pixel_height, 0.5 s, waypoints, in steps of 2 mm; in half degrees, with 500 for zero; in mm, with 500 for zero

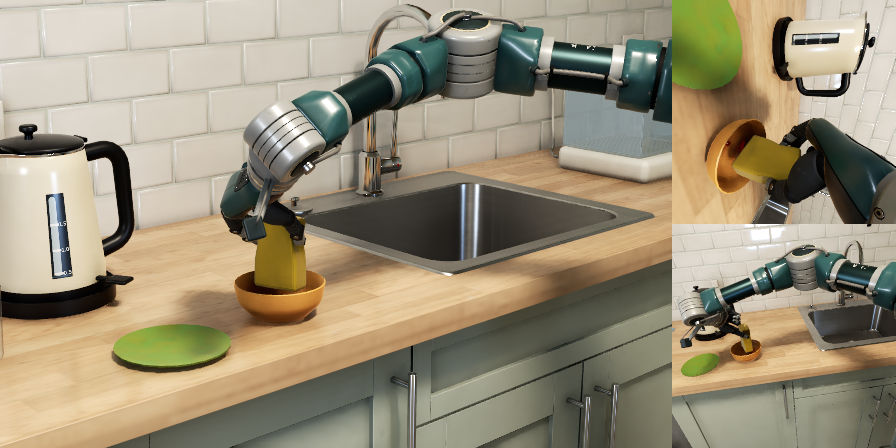R -79 379 1397, 39 68 62, -88 8 46, 46, tips 18 15 125, 21 76 126, 2 76 124, -10 41 66, -22 39 60. Camera 1397, 0 25 97, 100 0 0

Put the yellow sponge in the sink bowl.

R275207526500500500485t500506500i500496500m500498500r500500500l500500500
